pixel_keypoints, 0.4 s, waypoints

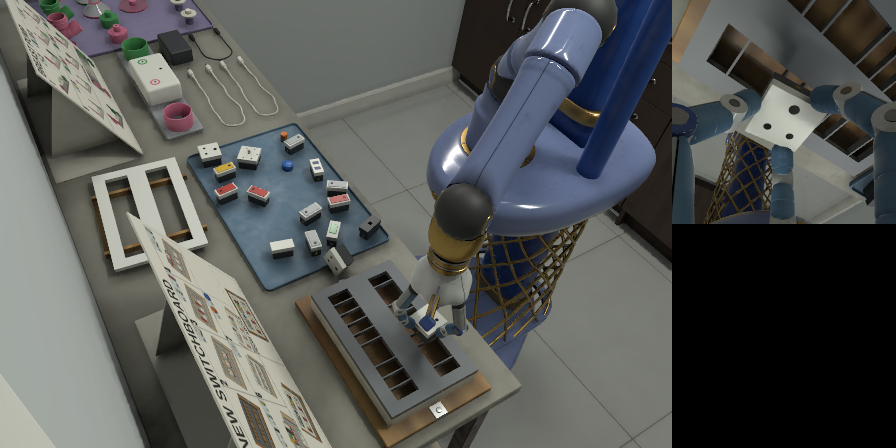R 150 152 968, -6 67 74, -63 -60 49, 44, tips 0 -27 146, 27 14 146, -30 15 146. Base. Camera 927, 5 -67 -74

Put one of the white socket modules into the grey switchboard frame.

R619601499613683502594649497t500505498i489495497m510496497 B500500500
